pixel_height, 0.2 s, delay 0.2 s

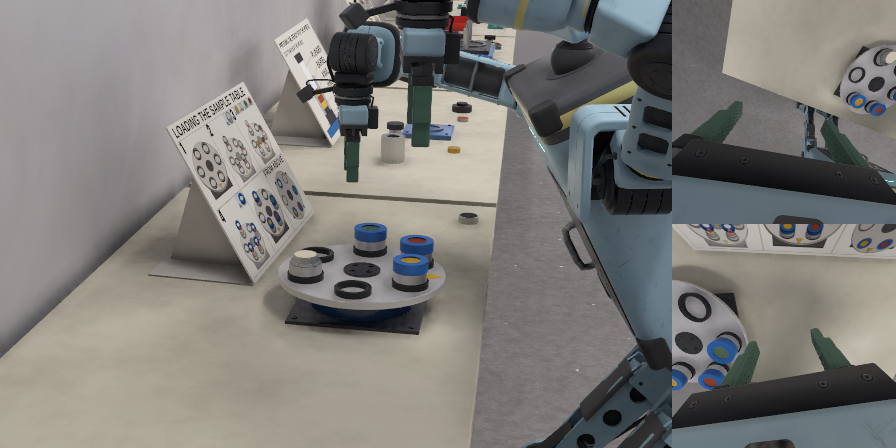R 36 523 1928, 0 100 -1, -4 1 100, 72. L 105 304 1334, 0 100 0, 2 0 100, 110. Base. Camera 688, 1 31 95, 100 -2 0

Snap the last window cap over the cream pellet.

R340157161500480500500 L417124384500500500500 B500500500
